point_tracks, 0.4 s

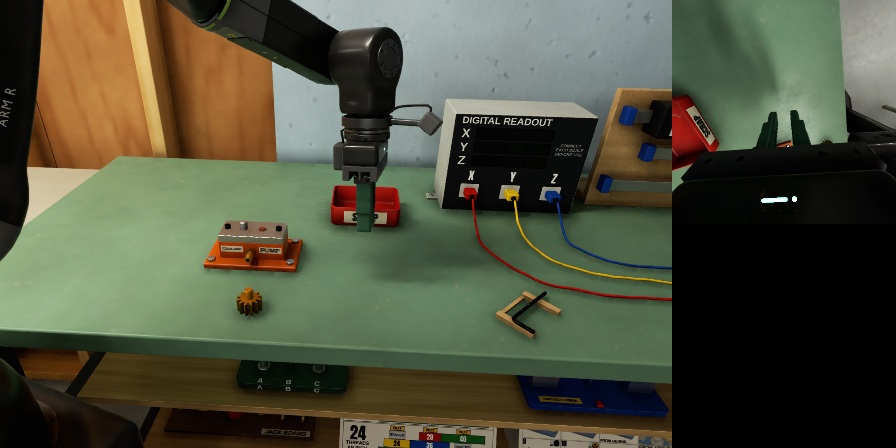R 44 -5 653, 1 94 34, -23 34 -91, 18. Camera 415, 2 -87 -49
0: (365.9, 137.9, 0.612)
1: (366.9, 215.3, 0.670)
2: (362.6, 223.8, 0.635)

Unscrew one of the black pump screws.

0: (324.1, 132.8, 0.619)
1: (329.8, 206.6, 0.686)
2: (317.5, 215.4, 0.655)
